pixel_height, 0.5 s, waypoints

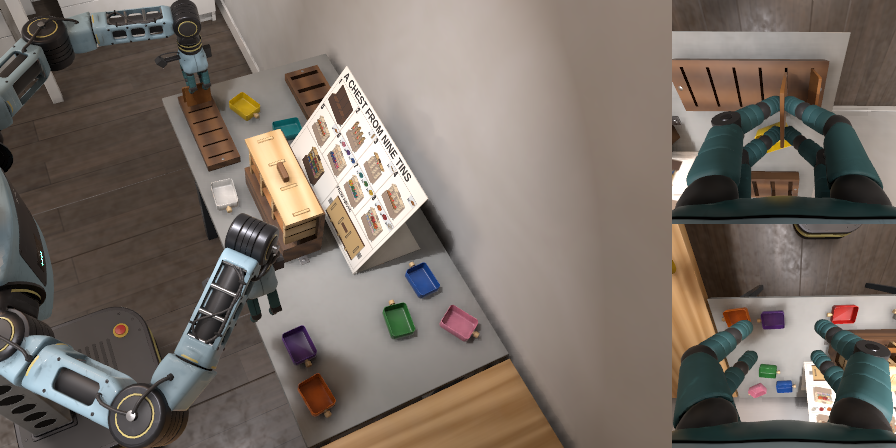R -64 1062 462, 0 100 0, -42 0 91, 60, tips 19 -38 131, 19 38 131, -19 38 131, -19 -38 131. L -271 1227 1135, 1 100 0, -42 1 91, 0, tips 19 5 130, 19 -8 130, -19 -8 131, -19 5 131. Base. Camera 1352, 7 86 51, 100 -8 0

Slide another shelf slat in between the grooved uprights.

R255295290500500500501t500500500i500500500m500500500r500500500 L198114129547539478500t500478487i500534476m500534476r500467475 B500500500
